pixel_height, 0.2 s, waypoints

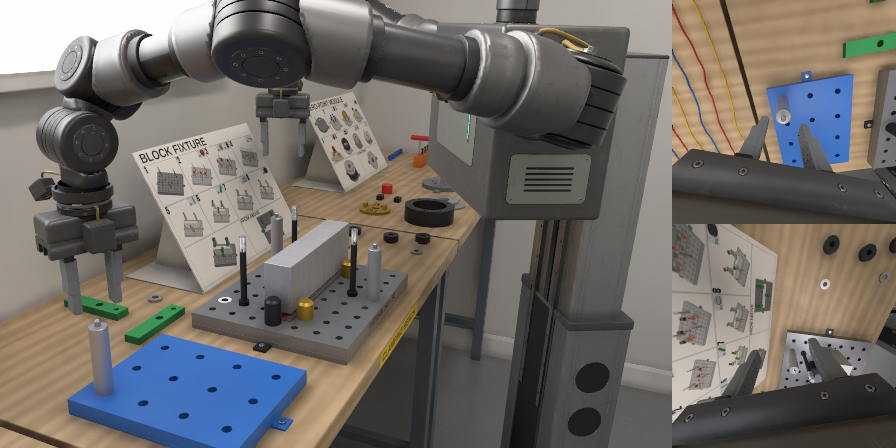R -107 270 1308, 0 100 0, 100 0 -3, 66. L -303 350 723, 0 100 1, 71 -1 70, 42. Base. Camera 514, 1 32 95, 100 -3 0

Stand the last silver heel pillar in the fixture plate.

R282149244 L094297164500499500500 B500500500
